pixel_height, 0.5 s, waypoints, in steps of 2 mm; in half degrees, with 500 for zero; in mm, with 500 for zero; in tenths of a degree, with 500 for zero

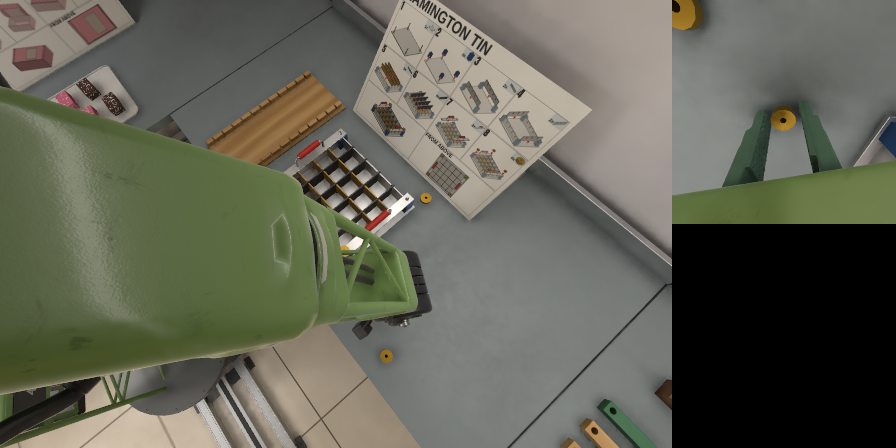R 54 695 50, 0 100 0, -91 1 42, 34. Base. Camera 1556, -7 95 31, 100 7 0

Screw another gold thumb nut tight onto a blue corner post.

R383298430500500500480 B500500500
